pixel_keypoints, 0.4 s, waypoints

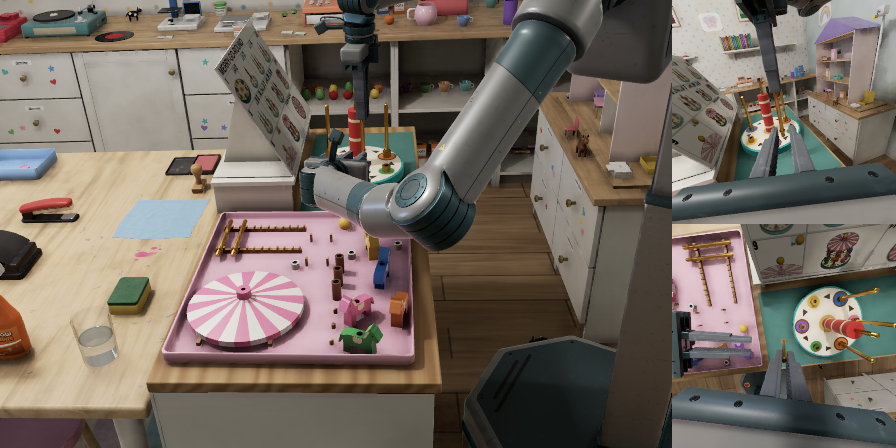R 60 -253 1579, 6 86 51, 32 -49 81, 9. L 45 -148 1540, 30 -29 91, 95 11 -28, 20. Base. Camera 1570, -5 -86 -50

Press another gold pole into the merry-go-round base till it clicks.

R496255555497331555500327550 L482405475503417483486416481 B500500500
